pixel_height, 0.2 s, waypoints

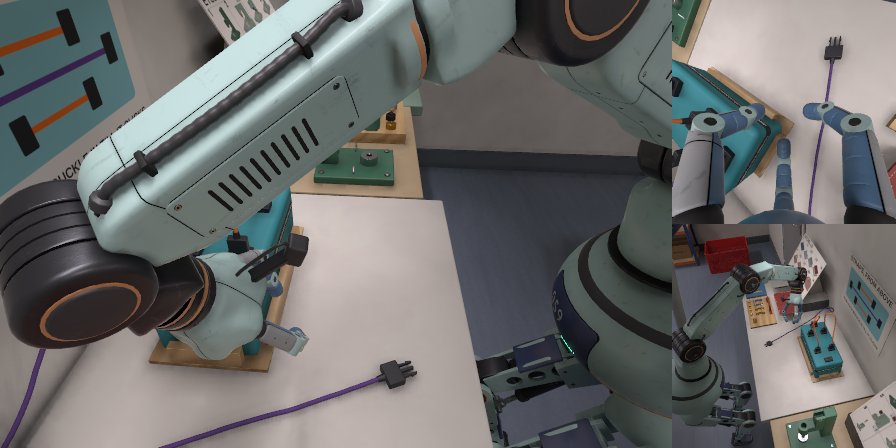R -76 365 304, 31 81 50, -5 54 -84, 50, tips 0 -33 147, 29 17 146, -29 16 147. Base. Camera 499, 0 61 80, 100 0 0

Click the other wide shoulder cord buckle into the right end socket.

R288323126485483478499t500499500i500500500m500500500 B500500500
